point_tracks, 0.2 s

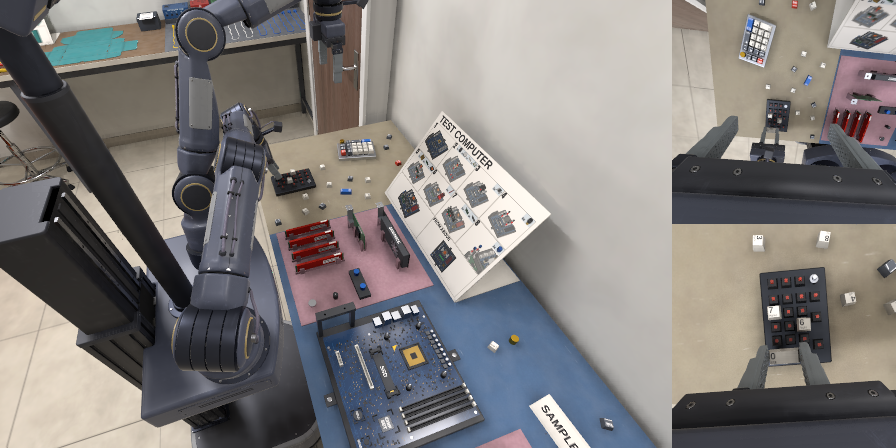R -195 -172 1130, 36 54 76, 31 70 -64, 37. L -15 -410 908, 2 67 74, 32 70 -64, 110. Base. Camera 770, -2 -67 -74
0: (255.8, 144.2, 1.038)
1: (273.7, 165.3, 1.148)
2: (277.1, 175.7, 1.111)
10: (327.5, 16.3, 0.819)
11: (337.3, 77.7, 0.866)
12: (321.9, 57.5, 0.950)
base: (0.000, 0.000, 0.000)

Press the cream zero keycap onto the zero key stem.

0: (256.1, 146.6, 1.044)
1: (273.9, 167.5, 1.153)
2: (277.3, 177.5, 1.117)
10: (327.4, 16.4, 0.819)
11: (337.3, 77.7, 0.867)
12: (321.9, 57.5, 0.950)
